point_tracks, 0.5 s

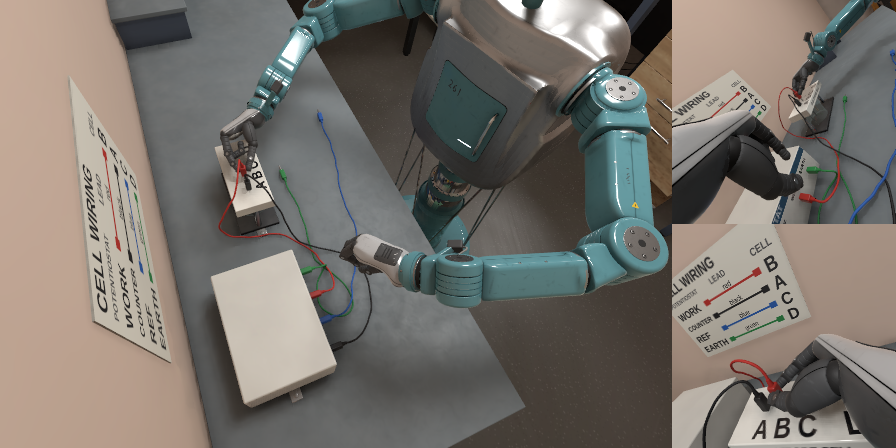R -213 -131 853, 18 98 -11, -98 17 -14, 1, tips 15 36 124, 16 58 125, 7 45 63. L 38 75 728, -36 32 88, 81 58 12, 13, tips 15 -27 125, 15 -66 125, 7 -44 74. Base. Camera 1711, 6 -50 -87
0: (233.5, 115.7, 0.866)
1: (246.3, 164.8, 0.854)
2: (237.2, 166.1, 0.851)
3: (0.015, 0.036, 0.124)
4: (0.016, 0.058, 0.125)
5: (0.007, 0.045, 0.063)
10: (383.3, 244.7, 0.623)
11: (361.1, 266.1, 0.730)
12: (347.5, 256.5, 0.726)
13: (0.015, -0.027, 0.125)
14: (0.015, -0.066, 0.125)
15: (0.007, -0.044, 0.074)
base: (0.000, 0.000, 0.000)

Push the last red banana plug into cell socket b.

0: (234.3, 119.0, 0.875)
1: (246.7, 167.7, 0.863)
2: (238.0, 168.9, 0.861)
3: (0.017, 0.059, 0.115)
4: (0.020, 0.037, 0.116)
10: (383.3, 244.7, 0.623)
11: (361.0, 266.1, 0.730)
12: (347.6, 256.5, 0.726)
